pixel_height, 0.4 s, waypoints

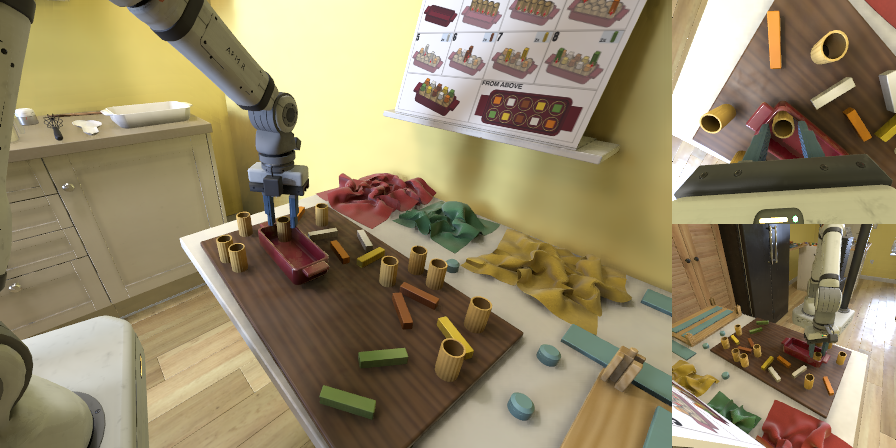R -112 333 582, 0 100 0, 98 0 -18, 40. Camera 404, 1 51 86, 100 -1 0

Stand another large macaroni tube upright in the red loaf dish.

R280214085500500500495
